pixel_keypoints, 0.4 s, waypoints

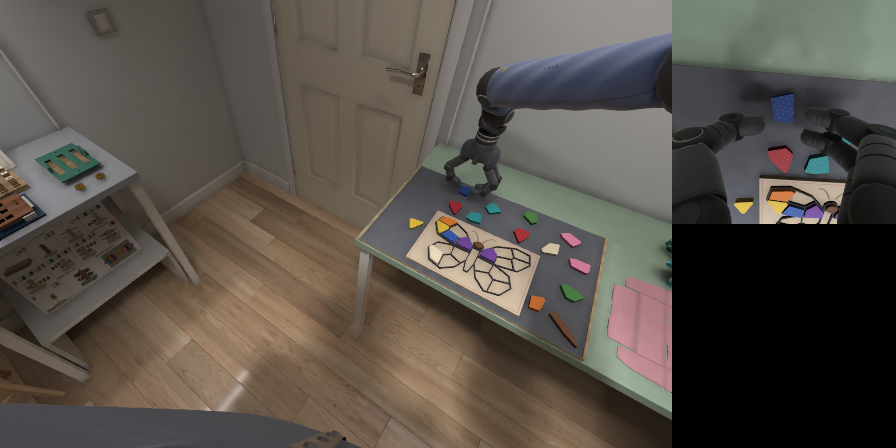R 424 -119 1010, 0 67 75, 82 43 -38, 43, tips 0 -34 159, 15 32 160, -15 32 160. Camera 714, 0 -66 -75

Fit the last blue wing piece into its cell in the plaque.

R641398509619438508638448511t500500500i500500500m500500500
